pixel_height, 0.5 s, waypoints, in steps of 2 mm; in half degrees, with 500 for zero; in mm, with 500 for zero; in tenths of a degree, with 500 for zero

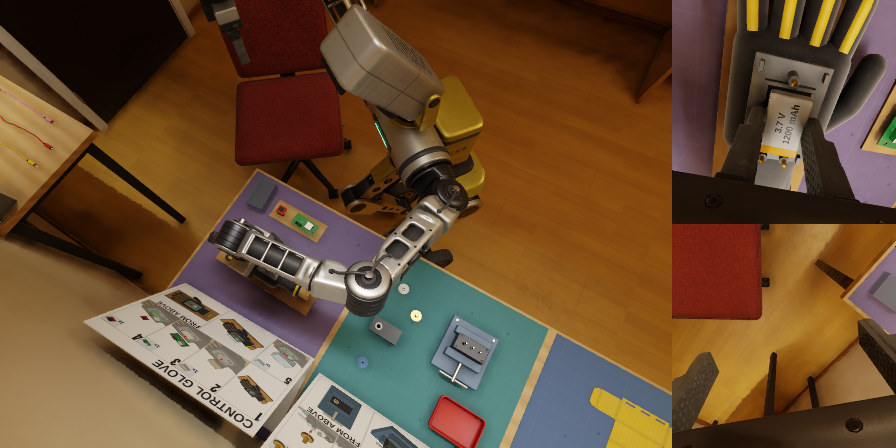R -285 648 723, 0 100 0, 32 0 -95, 110. L -253 907 251, 7 100 3, 52 -6 85, 29. Base. Camera 1778, -7 93 36, 100 8 0

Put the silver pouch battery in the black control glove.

R237040565 L264260434499500503490 B500500500
